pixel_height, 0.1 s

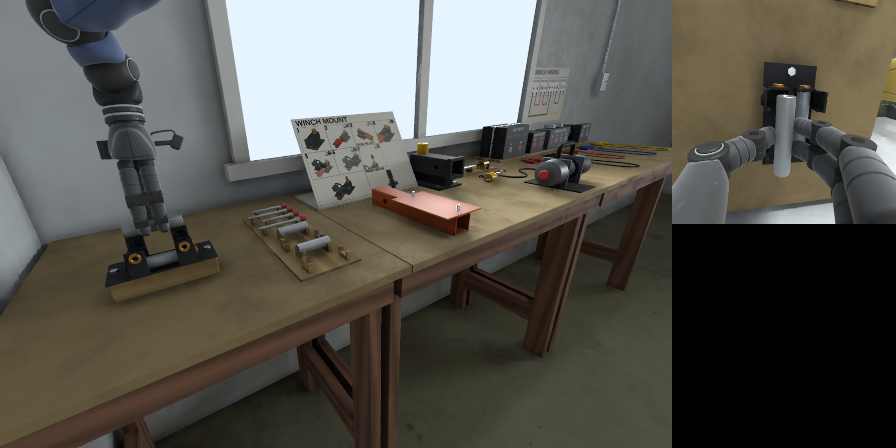R -357 194 536, 8 98 -16, 51 -18 -84, 16, tips 0 -20 176, 15 19 178, -15 19 178. Camera 311, -2 37 93, 100 5 0

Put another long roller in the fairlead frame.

R153222113500500501485t500521491i500482493m500483494
